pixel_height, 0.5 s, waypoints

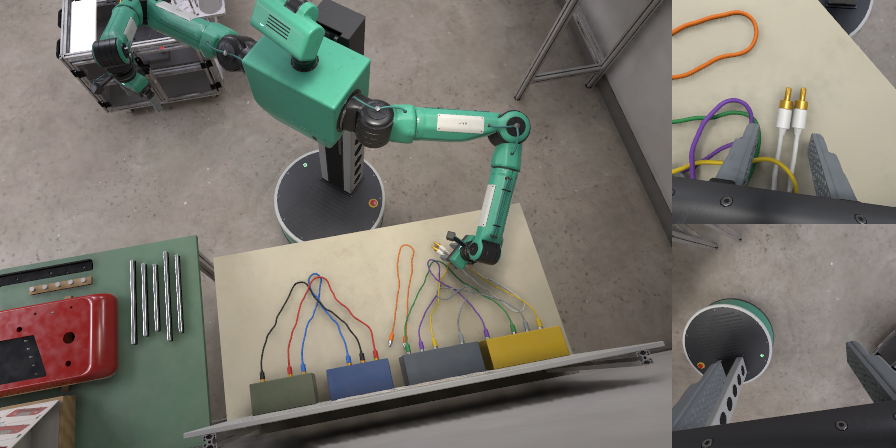R -643 1170 858, 0 100 0, -85 0 53, 110. L 346 1480 438, -31 91 27, 66 0 75, 45. Base. Camera 1546, -3 94 35, 100 3 0

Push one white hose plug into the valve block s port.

R143098375 L443252051517501473471 B500500500
